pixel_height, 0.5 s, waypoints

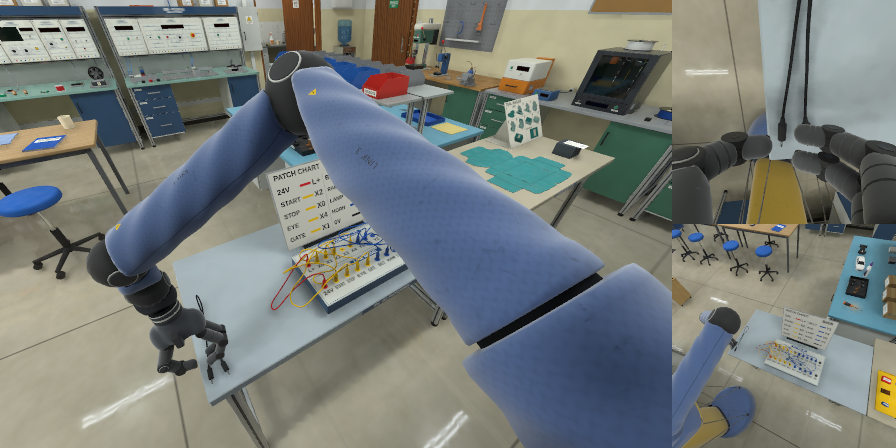R -333 700 326, 17 98 -10, 87 -10 49, 21, tips 0 -24 158, 15 20 160, -15 20 159. Base. Head -13 38. Camera 750, 0 62 78, 100 0 0

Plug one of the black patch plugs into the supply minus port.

R208368013500497500500t500501500i500501501m500501501 B500500500
